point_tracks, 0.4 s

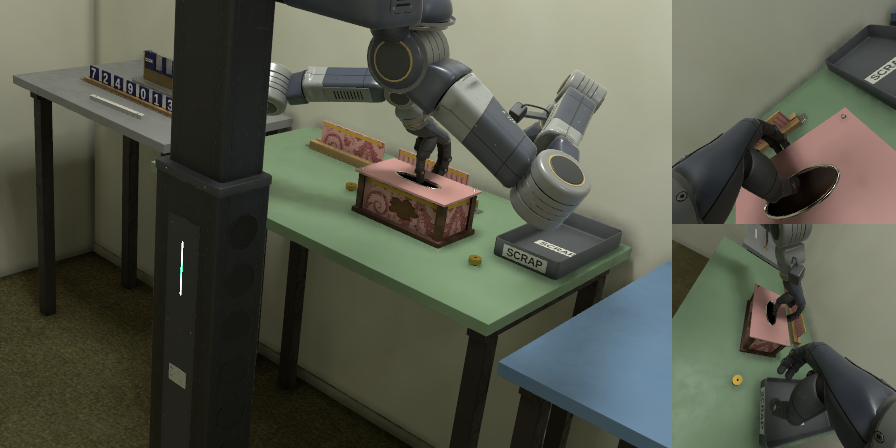R 344 -75 1760, -10 92 39, -35 -40 85, 36, tips 14 21 124, 24 72 125, 6 73 125, -10 40 66, -22 39 59. L 200 -106 1992, -10 91 39, -68 23 -70, 41, tips 15 -18 124, 24 -74 125, 6 -74 125, -10 -42 56, -22 -41 51. Base. Camera 764, 10 -91 -39
0: (528.2, 122.8, 1.713)
1: (524.4, 189.0, 1.736)
2: (509.3, 178.3, 1.783)
3: (0.014, 0.021, 0.124)
4: (0.024, 0.072, 0.125)
5: (0.006, 0.073, 0.125)
6: (-0.010, 0.040, 0.066)
7: (-0.022, 0.039, 0.059)
10: (436.5, 119.9, 1.944)
11: (419.8, 176.3, 1.971)
12: (437.0, 170.9, 2.013)
13: (0.015, -0.018, 0.124)
14: (0.024, -0.074, 0.125)
15: (0.006, -0.074, 0.125)
16: (-0.010, -0.042, 0.056)
17: (-0.022, -0.041, 0.051)
base: (0.000, 0.000, 0.000)

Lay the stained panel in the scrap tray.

0: (528.2, 122.8, 1.713)
1: (524.5, 189.0, 1.736)
2: (509.3, 178.4, 1.783)
3: (0.015, 0.021, 0.124)
6: (-0.010, 0.041, 0.066)
7: (-0.021, 0.039, 0.059)
10: (436.9, 117.3, 1.943)
11: (422.2, 173.1, 1.974)
12: (435.3, 169.1, 2.006)
13: (0.016, -0.042, 0.118)
14: (0.022, -0.063, 0.123)
15: (0.005, -0.062, 0.122)
16: (-0.010, -0.043, 0.056)
